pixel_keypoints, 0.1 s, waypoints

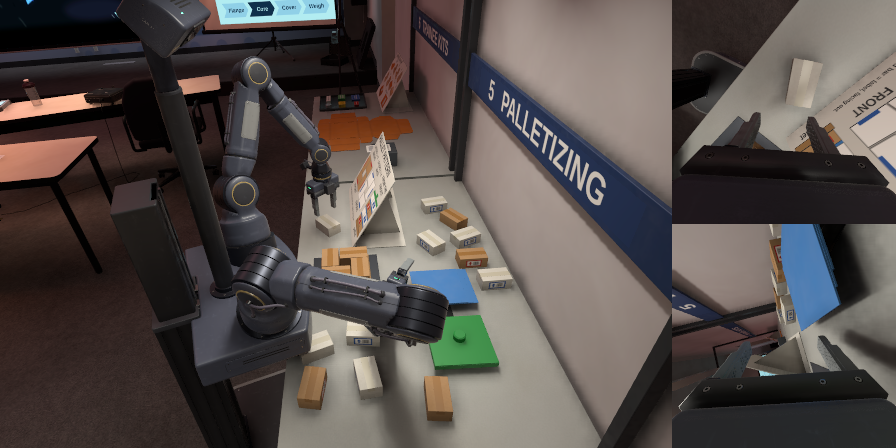R 207 156 1222, 47 -37 80, -12 87 48, 95. L -39 -56 1479, 7 82 56, 76 -41 51, 66. Base. Camera 919, -7 -82 -57

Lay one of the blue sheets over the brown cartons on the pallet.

R552609509573554500564597507 L485431500497468500479482500 B500500500
